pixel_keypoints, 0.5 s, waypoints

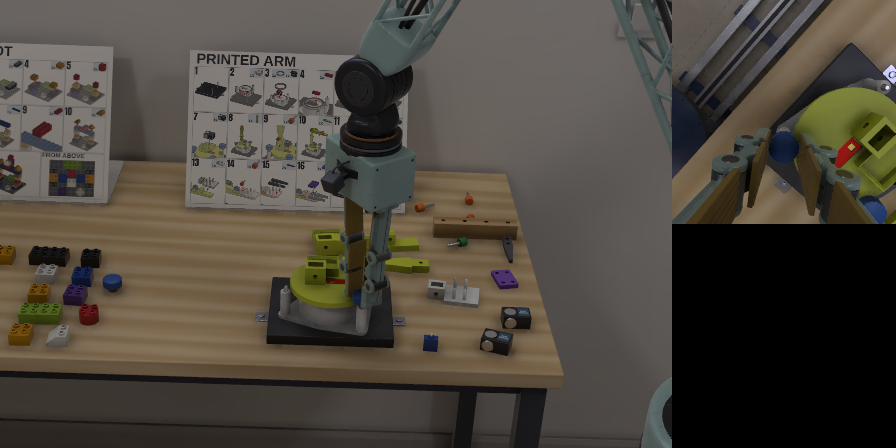R 42 95 1724, -3 88 48, -57 -41 71, 31. Base. Camera 1813, 4 -88 -48

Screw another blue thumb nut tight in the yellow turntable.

R530489500532599502521582498
